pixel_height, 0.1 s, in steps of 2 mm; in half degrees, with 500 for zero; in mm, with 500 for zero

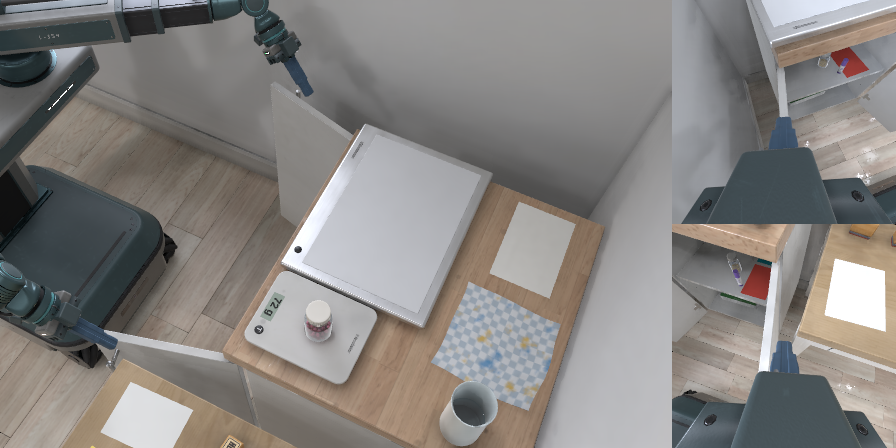R -404 1239 483, 61 78 -12, -20 0 -98, 0. L -38 1228 1127, 51 74 -45, -66 0 -75, 0. Camera 1997, 2 85 52, 100 -3 0

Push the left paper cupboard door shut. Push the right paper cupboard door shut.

R107346379500499499500 L307077382502500503500
